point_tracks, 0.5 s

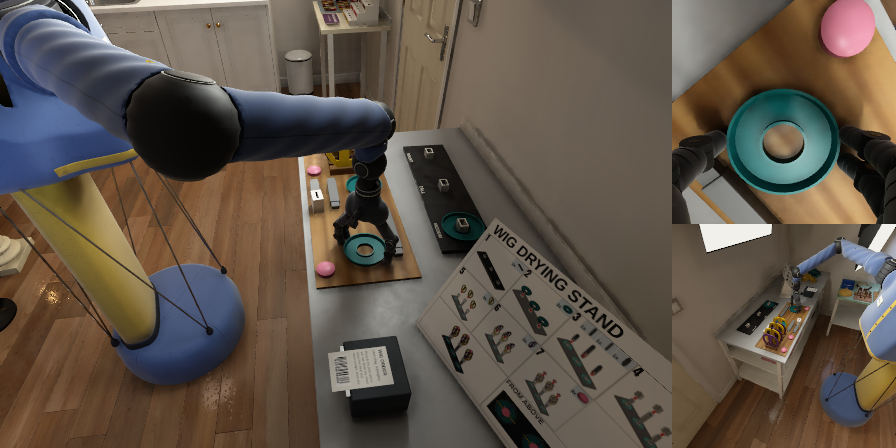R 78 58 1004, 2 74 68, -83 -36 42, 114, tips 0 -70 177, 15 66 178, -15 68 178. Base. Camera 1556, -2 -74 -68
0: (365.8, 210.8, 0.923)
1: (386.3, 254.7, 0.976)
2: (342.9, 235.2, 1.032)
3: (0.000, -0.070, 0.177)
4: (0.015, 0.066, 0.178)
5: (-0.015, 0.068, 0.178)
base: (0.000, 0.000, 0.000)

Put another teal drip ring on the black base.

0: (365.9, 210.7, 0.923)
1: (382.7, 253.0, 0.980)
2: (346.4, 236.7, 1.027)
3: (0.000, -0.057, 0.177)
4: (0.015, 0.055, 0.179)
5: (-0.015, 0.057, 0.179)
